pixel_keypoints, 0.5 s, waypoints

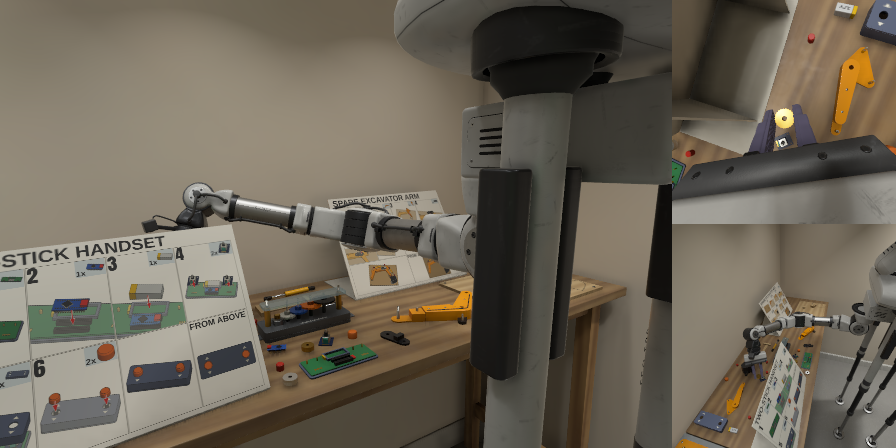R -345 157 765, -22 94 -28, -87 -6 48, 25. Base. Camera 379, -3 -99 -17

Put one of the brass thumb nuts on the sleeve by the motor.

R399502543375577583375573577 B500500500
